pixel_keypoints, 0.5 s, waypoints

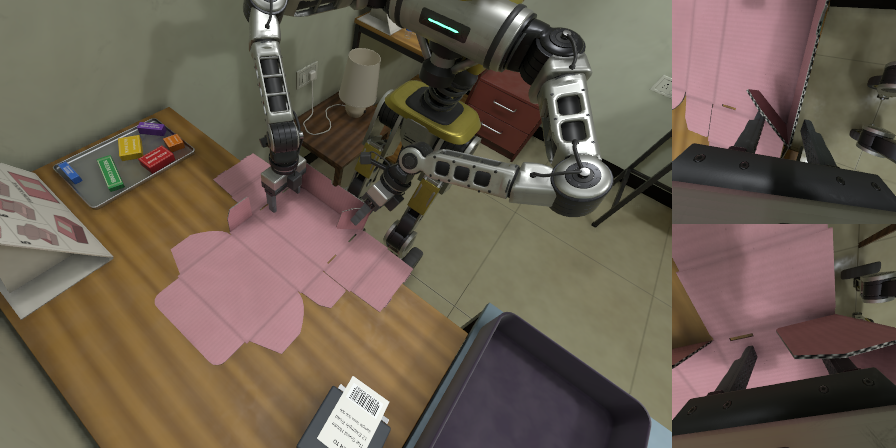R -137 -70 896, -11 57 82, 63 -60 50, 80. L 66 -22 846, -50 57 66, 55 -38 75, 50. Base. Camera 1500, 11 -57 -82

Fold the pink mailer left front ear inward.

R448416510435478509461447509 L551437505529475504516490504
